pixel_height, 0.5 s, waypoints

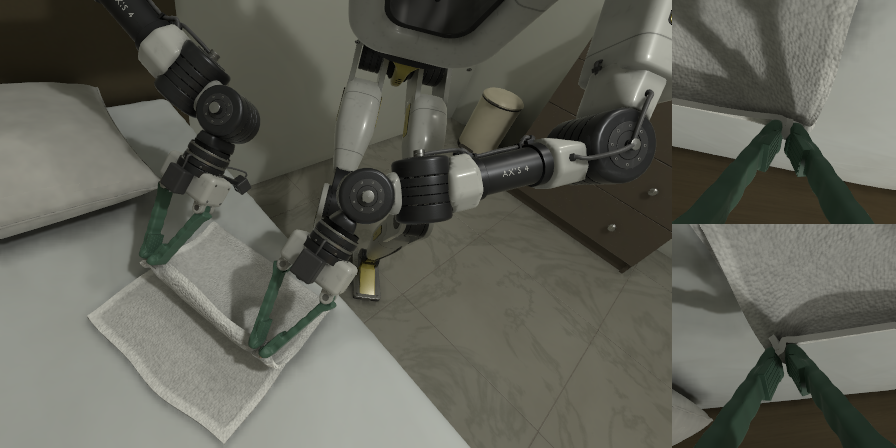R -199 474 339, -38 76 -53, 81 -1 -59, 3. L -8 472 208, -42 72 -56, 81 3 -58, 3. Camera 562, 14 71 69, 98 -20 0

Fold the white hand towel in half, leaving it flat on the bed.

R134281059498500501497 L243373059499501501497
